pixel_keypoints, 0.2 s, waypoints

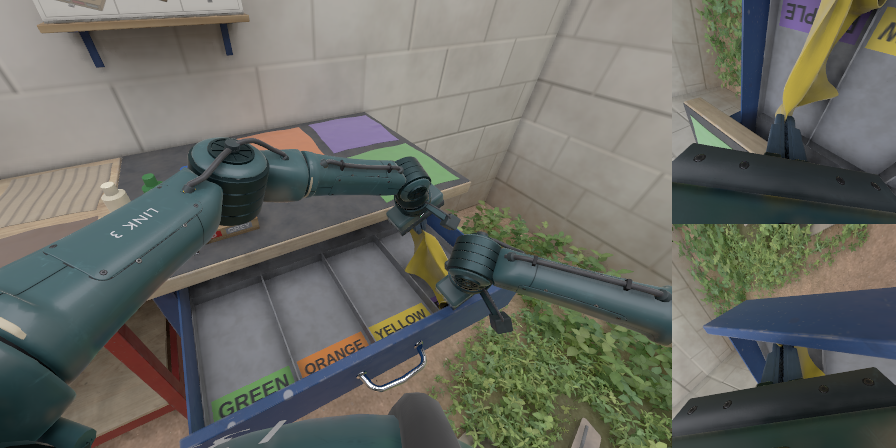R 267 137 587, 33 41 85, -79 61 2, 3. L 197 8 675, 34 41 84, -79 61 2, 2. Base. Head 14 41. Camera 1283, 0 -75 -66

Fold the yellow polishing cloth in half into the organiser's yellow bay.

R636580491637596492626609492 L578471493581509494586503494 B500500500
